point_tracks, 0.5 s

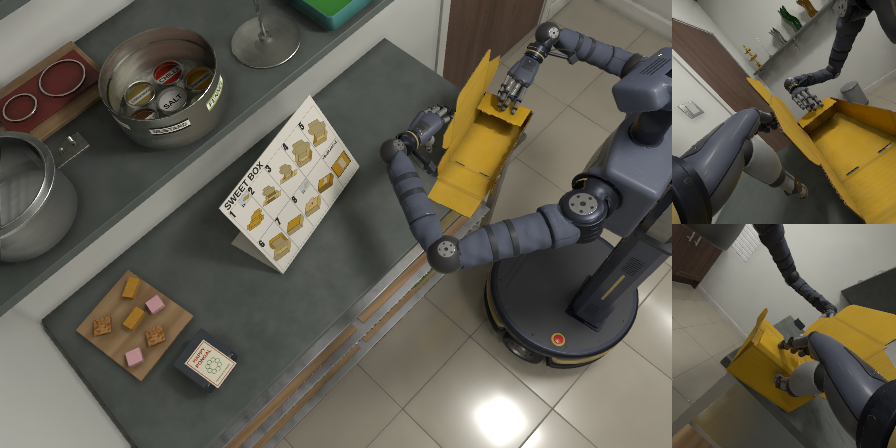R 547 -377 1827, -29 71 64, -46 49 -74, 48, tips 15 39 124, 33 98 126, 4 106 126, -13 107 121, -28 105 102. L 300 -263 1696, 43 1 90, -52 82 24, 96, tips 16 12 123, 21 -105 124, 4 -106 125, -12 -106 122, -28 -104 102. Base. Camera 2392, -9 -45 -89
0: (531.3, 67.3, 1.750)
1: (514.3, 97.7, 1.853)
2: (509.0, 105.0, 1.802)
3: (0.015, 0.039, 0.124)
4: (0.033, 0.098, 0.126)
5: (0.004, 0.106, 0.126)
6: (-0.013, 0.107, 0.121)
7: (-0.028, 0.105, 0.102)
10: (427.1, 124.7, 1.588)
11: (428.1, 148.5, 1.710)
12: (450.9, 114.0, 1.682)
13: (0.016, 0.012, 0.123)
14: (0.021, -0.105, 0.124)
15: (0.004, -0.106, 0.125)
16: (-0.012, -0.106, 0.122)
17: (-0.028, -0.104, 0.102)
base: (0.000, 0.000, 0.000)

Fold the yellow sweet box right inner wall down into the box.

0: (531.2, 67.4, 1.750)
1: (514.2, 97.8, 1.853)
2: (509.0, 105.1, 1.802)
3: (0.016, 0.039, 0.124)
4: (0.033, 0.099, 0.127)
10: (434.4, 127.2, 1.578)
11: (435.7, 150.4, 1.700)
12: (459.6, 116.2, 1.669)
13: (0.015, 0.011, 0.124)
14: (0.021, -0.106, 0.125)
15: (0.004, -0.106, 0.126)
16: (-0.012, -0.107, 0.122)
17: (-0.028, -0.105, 0.102)
